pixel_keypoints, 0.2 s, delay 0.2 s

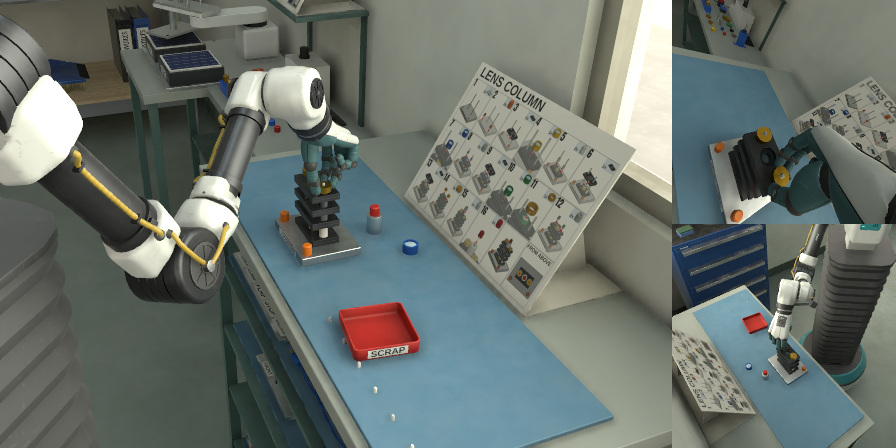R -22 -68 1267, -1 87 50, 49 -43 76, 21, tips 17 28 125, 23 64 125, 6 64 126, -10 40 66, -21 39 60. Base. Camera 1593, 1 -86 -51

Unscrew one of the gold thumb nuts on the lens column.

R487338499489442504484433495t499521493i499490497m500490496r500500496l501501495 B500500500
